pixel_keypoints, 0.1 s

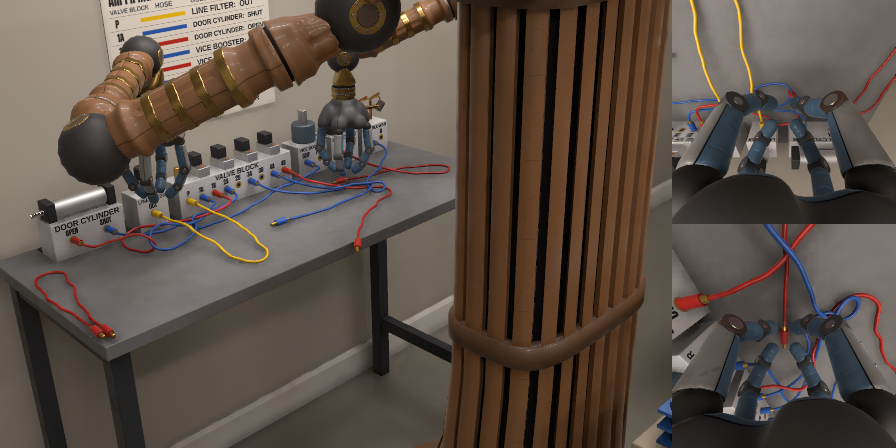R 23 -148 2155, 2 92 38, -24 38 -89, 33, tips 0 -26 179, 27 0 179, 0 26 179, -26 0 179. L -375 -71 1757, 1 90 43, -4 43 -90, 33, tips 0 26 179, 26 0 179, 0 -27 179, -27 0 179. Base. Camera 766, -4 -92 -40

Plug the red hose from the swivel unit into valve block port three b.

R508358504511420503508429507t500500500i500500500m500500501r500500500 L315367500318457498325440502t500500500i500500500m500500500r500500500 B500500500
